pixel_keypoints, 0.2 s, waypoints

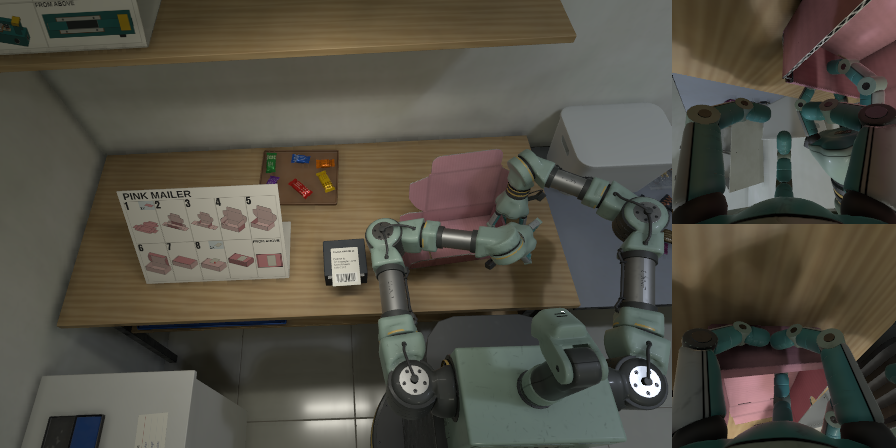R 493 22 1304, 1 71 71, -21 69 -69, 17, tips 0 -26 132, 5 -10 130, -12 2 138. L 517 36 1217, 54 -5 84, -82 -25 52, 35, tips 0 30 133, 21 -12 133, -20 -11 133. Base. Camera 1192, -4 -50 -86

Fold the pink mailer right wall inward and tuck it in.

R675466503664506500665516505t500499500i487505495m521493485 L676524500677514498694521502t500494499i497502500m503502500 B500500500
